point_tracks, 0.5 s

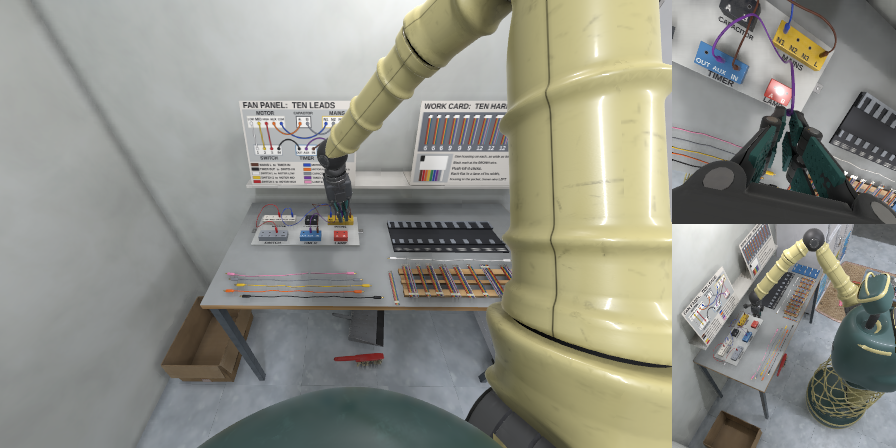R 22 -36 789, 14 69 71, 97 -23 3, 8. Base. Head -18 40. Camera 639, 0 -77 -64
0: (336.7, 185.3, 0.704)
1: (337.2, 213.7, 0.789)
2: (345.0, 211.9, 0.790)
base: (0.000, 0.000, 0.000)
head: (-0.315, 0.699)

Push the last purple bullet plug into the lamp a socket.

0: (336.9, 196.3, 0.714)
1: (334.0, 216.6, 0.817)
2: (339.5, 216.6, 0.817)
